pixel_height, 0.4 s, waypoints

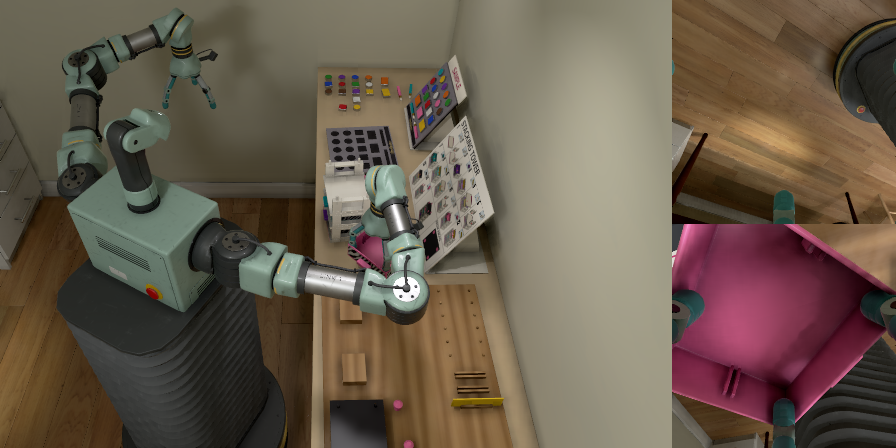R 132 1156 968, 0 100 0, -71 0 -71, 110, tips 0 -64 146, 54 31 148, -54 31 148. L -422 1083 1510, 0 100 0, 88 0 -48, 142, tips 0 82 147, 71 -41 147, -71 -41 147. Base. Camera 1391, 2 74 67, 100 -2 0

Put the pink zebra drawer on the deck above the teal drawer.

R359212258501526500532t500471491i542522479m458521479 L190096308 B500500500
